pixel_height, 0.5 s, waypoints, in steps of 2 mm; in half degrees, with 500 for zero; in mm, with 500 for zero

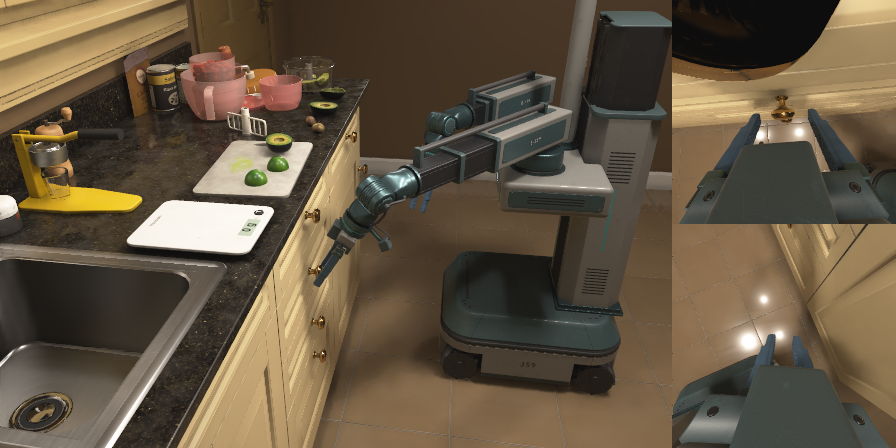R 213 763 1501, -27 91 -33, -77 0 64, 25. L -51 752 1159, -50 86 9, 19 1 98, 70. Camera 1420, -1 48 88, 100 3 0

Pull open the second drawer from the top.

R417206329 L317271333499500498460
